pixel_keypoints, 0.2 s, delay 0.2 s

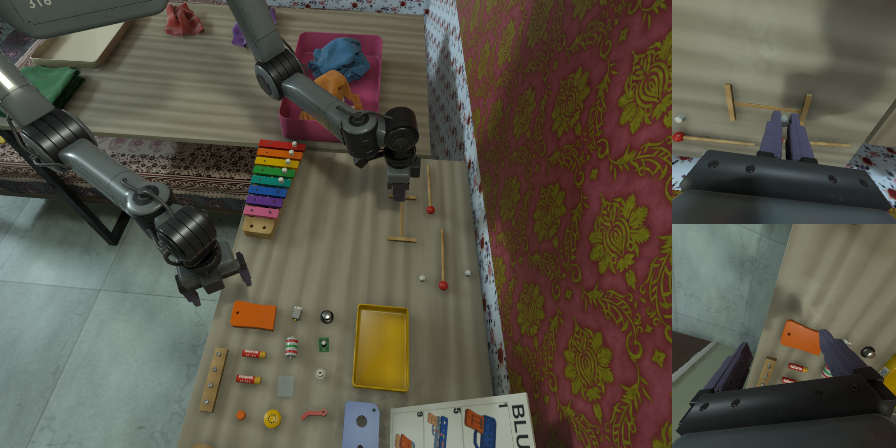R -230 129 769, 0 55 84, 91 -34 22, 94. L 157 -75 948, 13 56 82, 16 -83 54, 12. Base. Camera 1618, 0 -55 -84

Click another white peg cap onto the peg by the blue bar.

R368552500357610500413578500 L526397496530444493529453500 B500500500
